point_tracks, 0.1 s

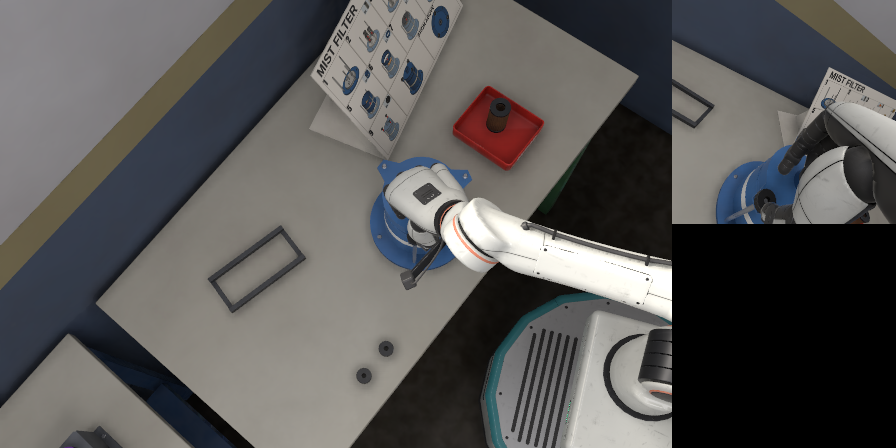R 134 3 1285, 9 31 95, -55 -78 31, 24, tips 21 35 176, 22 98 178, 9 62 105, -14 57 94, -30 55 84. Camera 2308, -9 -31 -95
0: (411.1, 201.7, 1.171)
1: (417.8, 234.3, 1.278)
2: (403.4, 214.9, 1.291)
3: (0.021, 0.035, 0.176)
4: (0.022, 0.098, 0.178)
5: (0.009, 0.062, 0.105)
6: (-0.014, 0.057, 0.094)
7: (-0.030, 0.055, 0.084)

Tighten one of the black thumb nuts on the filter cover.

0: (412.6, 202.6, 1.169)
1: (420.5, 234.3, 1.276)
2: (403.5, 216.7, 1.289)
3: (0.022, 0.034, 0.177)
4: (0.021, 0.097, 0.178)
5: (0.008, 0.063, 0.105)
6: (-0.015, 0.057, 0.093)
7: (-0.030, 0.056, 0.084)
